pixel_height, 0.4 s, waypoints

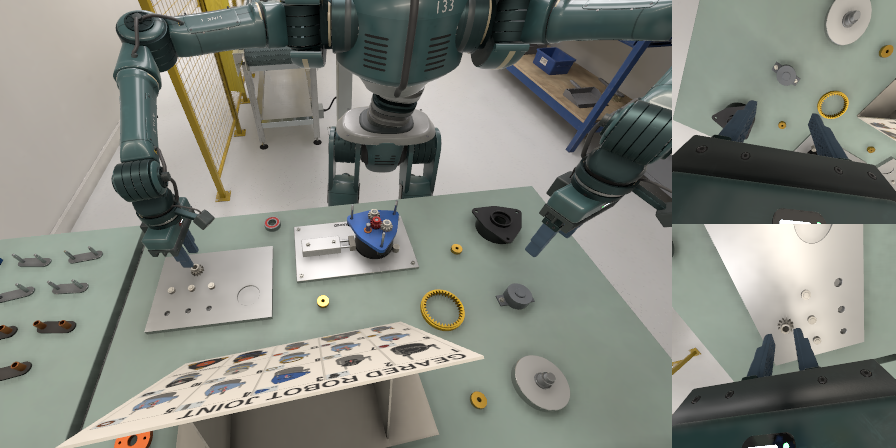R -317 533 372, 0 100 -1, 2 -1 -100, 27. L 365 419 322, 1 100 1, -88 1 -47, 73. Base. Camera 605, -1 76 65, 100 1 0

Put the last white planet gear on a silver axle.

R194265035500500500500 L550238186 B500500500
